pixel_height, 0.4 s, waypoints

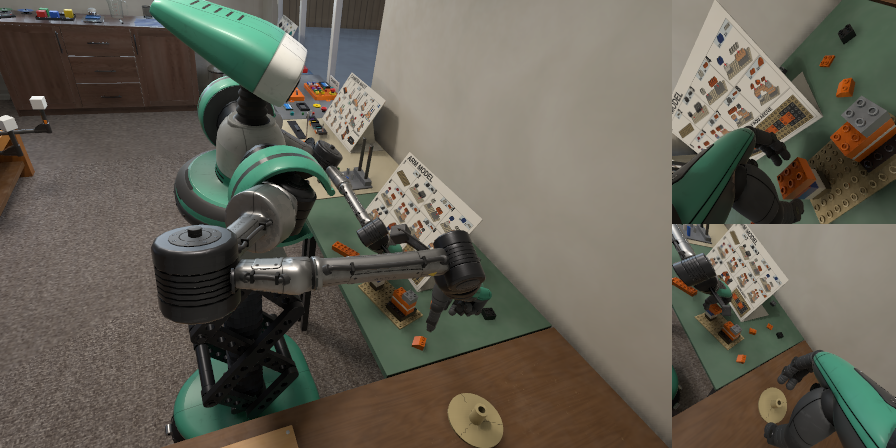R 250 531 454, -5 100 -5, 68 7 73, 50, tips 15 14 125, 23 79 126, 6 79 125, -10 40 66, -21 39 59. L 229 789 843, -12 98 18, -82 0 -57, 50, tips 15 -14 124, 24 -79 125, 7 -79 125, -10 -40 66, -21 -39 59. Base. Camera 884, 7 60 79, 99 -11 0

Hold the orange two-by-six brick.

R440314352500499500501t500500500i500501500m500500500r499500500l499500500 L382265098500501501501t500501500i500500500m500500500r500500499l500500500 B500500499
